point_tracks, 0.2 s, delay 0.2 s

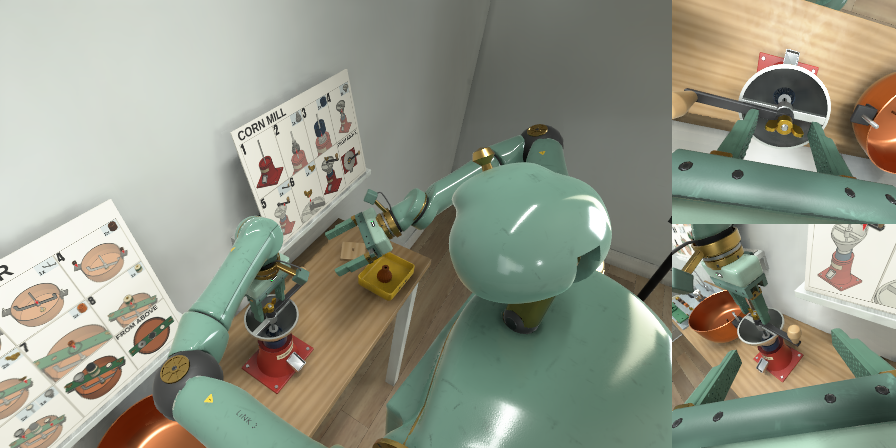R 0 64 923, -87 46 17, -20 -65 74, 109. L -148 181 896, -1 75 66, -56 55 -63, 60. Base. Camera 954, 0 -75 -66
0: (381.5, 226.6, 0.903)
1: (340.9, 271.3, 0.876)
2: (329.8, 232.2, 0.971)
10: (263.0, 267.9, 0.816)
11: (256.6, 316.6, 0.870)
12: (280.3, 292.4, 0.921)
base: (0.000, 0.000, 0.000)

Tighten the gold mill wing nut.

0: (381.5, 226.6, 0.902)
1: (340.9, 271.3, 0.876)
2: (329.8, 232.2, 0.971)
10: (263.1, 267.8, 0.816)
11: (271.6, 318.8, 0.866)
12: (266.5, 290.3, 0.925)
